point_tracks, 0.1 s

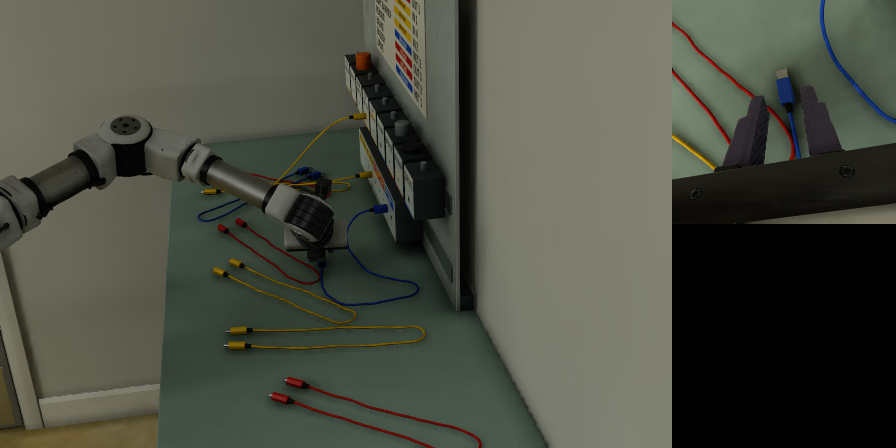R -30 44 1798, 6 24 97, 100 -5 -5, 28. Base. Camera 871, -6 -90 -43
0: (313.8, 231.3, 1.682)
1: (306.5, 246.6, 1.799)
2: (331.6, 245.5, 1.797)
base: (0.000, 0.000, 0.000)

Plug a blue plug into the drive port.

0: (314.6, 231.7, 1.694)
1: (307.0, 247.2, 1.811)
2: (331.9, 246.0, 1.809)
